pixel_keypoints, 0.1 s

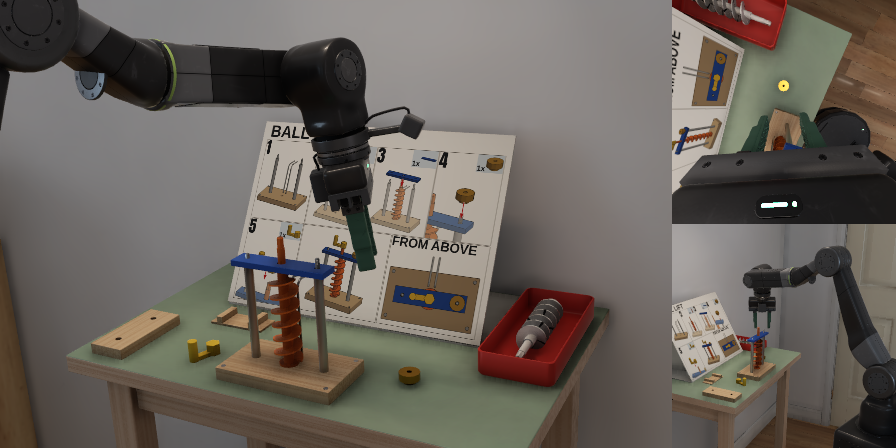R 37 36 1054, 22 94 25, -7 27 -96, 44. Camera 531, -5 -95 -31

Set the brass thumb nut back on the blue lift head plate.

R539449502551575506556601506
